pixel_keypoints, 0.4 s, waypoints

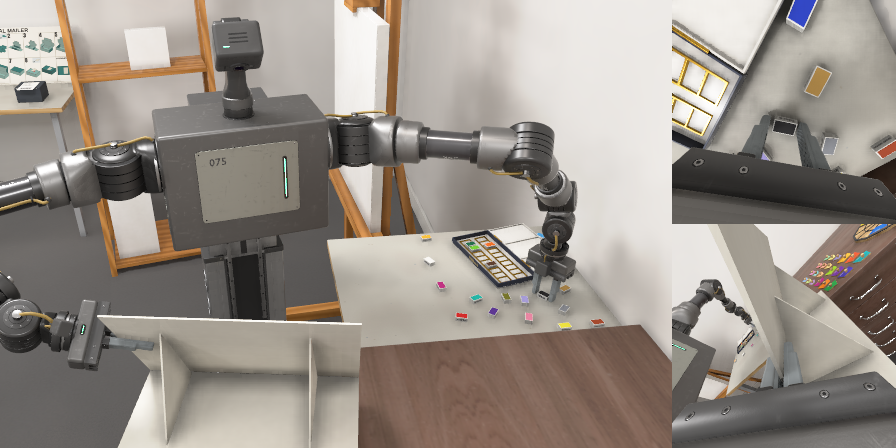R -332 208 1084, 96 17 23, -4 87 -49, 3. L 548 180 1618, 0 86 51, 66 38 -64, 38. Base. Camera 1798, 0 -86 -51

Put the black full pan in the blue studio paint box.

R241661501313666499311680501 L714543500713606503698594497 B500500500
